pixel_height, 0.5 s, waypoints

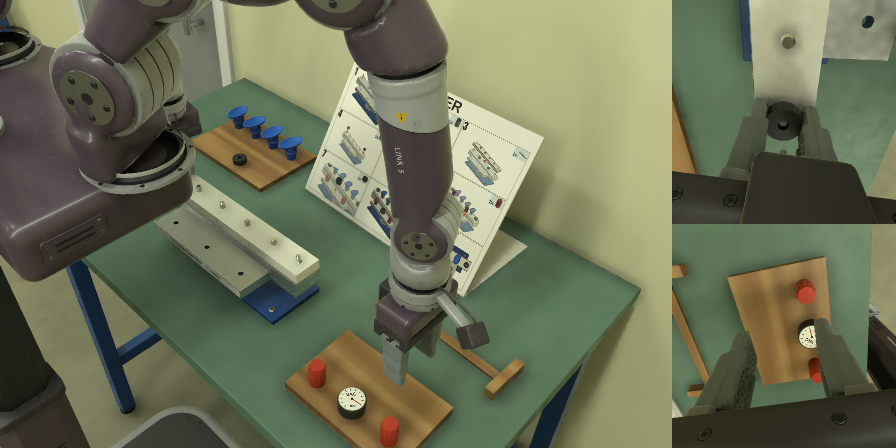R 94 665 510, 0 100 0, -70 0 -72, 50. L -287 704 966, 0 100 0, -80 0 -60, 28. Base. Camera 838, 0 65 76, 100 0 0

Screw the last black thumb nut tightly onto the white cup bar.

L178169134500501500515 B500500500
